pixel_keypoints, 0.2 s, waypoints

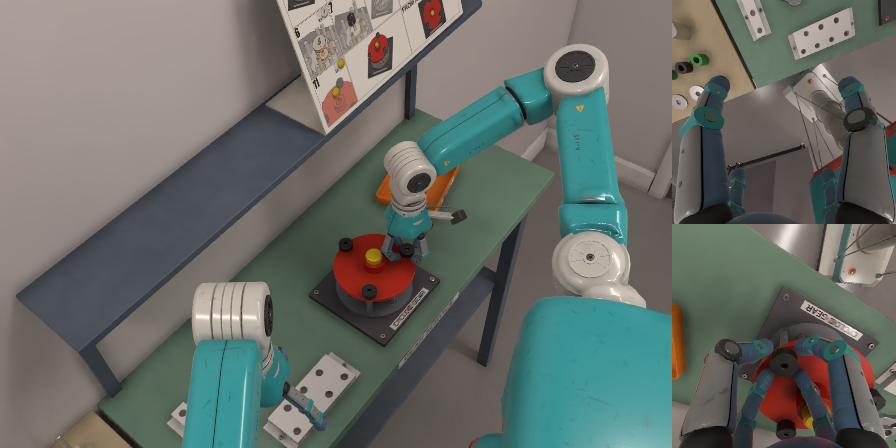R 132 47 1262, 6 64 77, -82 46 -33, 33, tips 0 -23 123, 23 0 123, 0 23 123, -24 0 124. L -90 228 831, 5 64 77, 27 -75 61, 126, tips 0 73 123, 73 0 123, 0 -73 123, -73 0 123. Camera 1100, -5 -64 -77

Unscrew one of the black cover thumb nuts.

R571473500578528499560545501t500504500i496500500m500496500r506500499 L412704500
